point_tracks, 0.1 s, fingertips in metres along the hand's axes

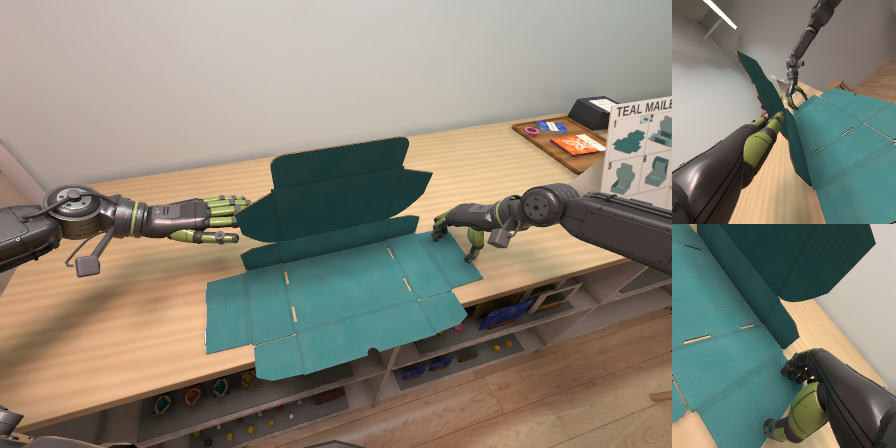R 264 50 668, -1 68 73, -64 -56 52, 66, tips 15 6 124, 21 87 125, 4 88 126, -12 87 122, -27 89 109. L -215 47 565, 40 54 75, -87 49 11, 30, tips 55 -103 75, 26 -143 97, 4 -153 102, -18 -145 97, -40 -123 85. Base. Head 12 46. Camera 1382, 0 -70 -72
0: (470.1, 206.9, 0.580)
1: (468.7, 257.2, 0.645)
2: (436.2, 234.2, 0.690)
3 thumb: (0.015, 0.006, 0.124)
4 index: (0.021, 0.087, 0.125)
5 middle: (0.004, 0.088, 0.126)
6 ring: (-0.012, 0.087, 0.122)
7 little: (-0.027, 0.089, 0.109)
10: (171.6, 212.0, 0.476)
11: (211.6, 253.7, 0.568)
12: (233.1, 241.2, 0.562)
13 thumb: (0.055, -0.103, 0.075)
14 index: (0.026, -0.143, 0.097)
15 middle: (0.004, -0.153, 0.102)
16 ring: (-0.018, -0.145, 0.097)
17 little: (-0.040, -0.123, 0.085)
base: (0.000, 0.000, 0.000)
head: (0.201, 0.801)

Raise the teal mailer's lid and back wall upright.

0: (469.6, 210.8, 0.585)
1: (464.6, 258.1, 0.655)
2: (438.1, 238.8, 0.691)
3 thumb: (0.015, 0.011, 0.125)
10: (172.5, 226.6, 0.460)
11: (212.3, 267.6, 0.552)
12: (234.7, 255.2, 0.547)
14 index: (0.027, -0.142, 0.098)
16 ring: (-0.018, -0.146, 0.097)
head: (0.200, 0.800)
